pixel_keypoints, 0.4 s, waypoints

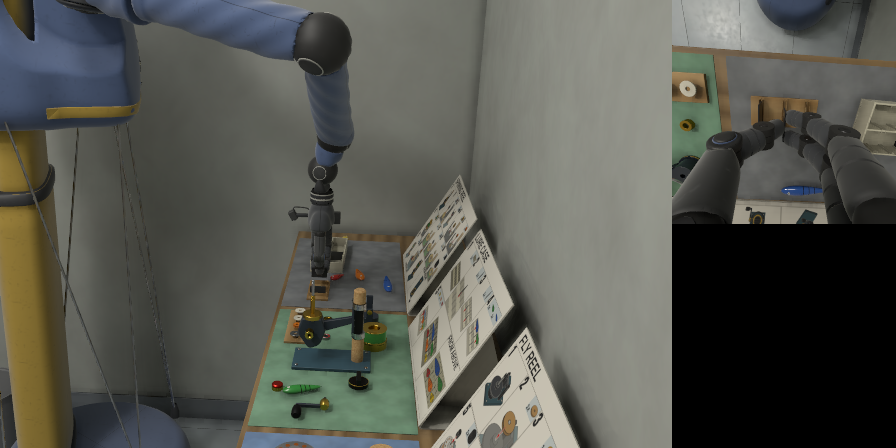R -42 112 2000, -3 95 32, 5 -32 95, 0, tips 0 -10 176, 15 10 178, -15 9 178. Camera 811, 3 -95 -32

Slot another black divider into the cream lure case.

R473466551484525557484520556t500509496i500494497m500492497
